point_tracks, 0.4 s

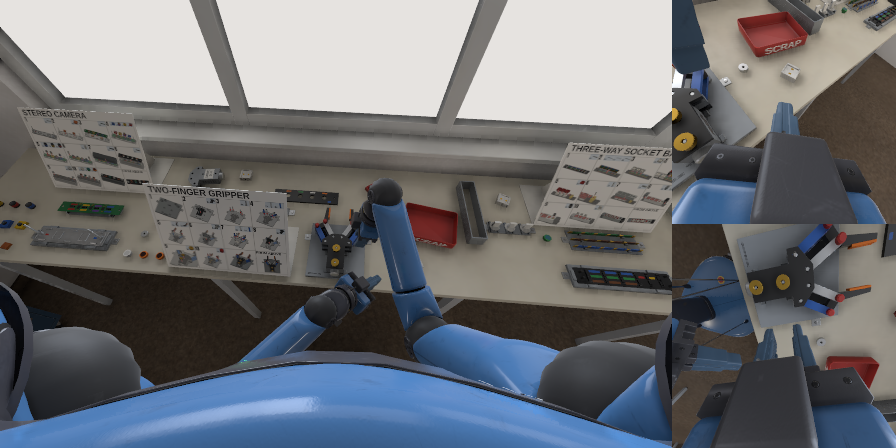R 72 43 816, -18 49 85, 8 -86 51, 26. L 113 164 795, 67 -17 72, 61 68 -41, 0. Base. Camera 886, 0 -51 -86
0: (370.9, 216.8, 0.713)
1: (359.0, 244.5, 0.804)
2: (359.5, 230.8, 0.827)
10: (347.8, 294.9, 0.708)
11: (376.5, 282.5, 0.791)
12: (371.8, 277.2, 0.799)
base: (0.000, 0.000, 0.000)

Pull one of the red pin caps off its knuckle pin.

0: (371.1, 216.8, 0.713)
1: (359.2, 244.5, 0.804)
2: (359.6, 230.8, 0.827)
10: (348.0, 294.9, 0.708)
11: (376.8, 282.6, 0.791)
12: (372.1, 277.3, 0.799)
base: (0.016, 0.027, -0.002)
